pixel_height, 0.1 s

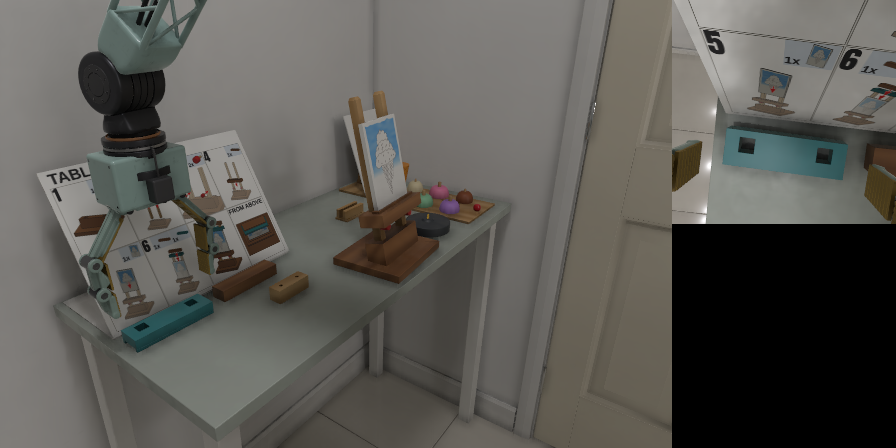R -298 409 705, 1 100 0, 64 -1 77, 164. Camera 486, -1 39 92, 100 2 0

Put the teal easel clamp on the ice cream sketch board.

R162296062500500501500
